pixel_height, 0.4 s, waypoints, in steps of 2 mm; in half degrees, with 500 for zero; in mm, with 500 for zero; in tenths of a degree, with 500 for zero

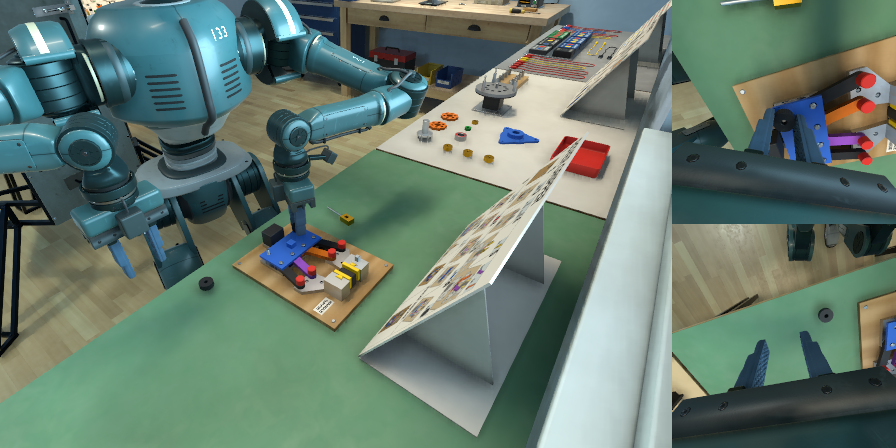R -320 415 451, 0 100 0, 68 0 74, 41. L -90 483 628, 0 100 0, 39 0 -92, 25. Base. Camera 1352, -1 61 79, 100 2 0

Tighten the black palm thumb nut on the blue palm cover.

R143260469 L297224435500573499487 B500500500
